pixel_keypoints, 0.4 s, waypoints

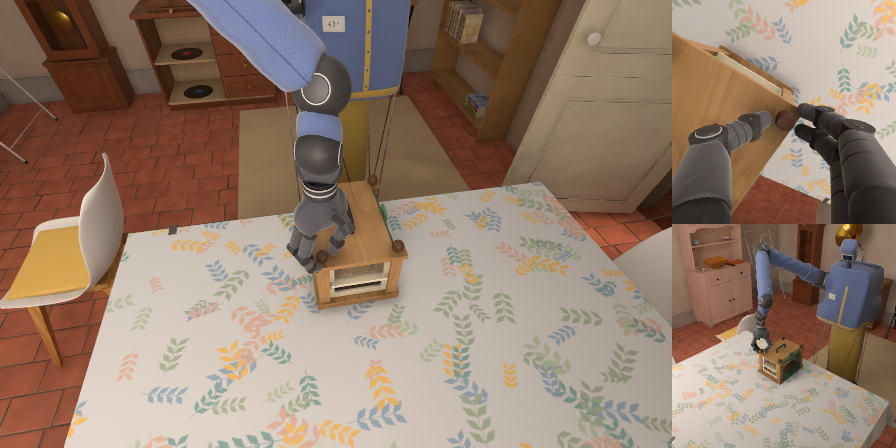R -28 64 745, 0 68 73, -79 45 -42, 32, tips 0 -28 176, 15 26 178, -15 26 178. Base. Camera 785, 0 -68 -73

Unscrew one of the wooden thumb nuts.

R485486498499547479473541518t500500500i500500500m500500500
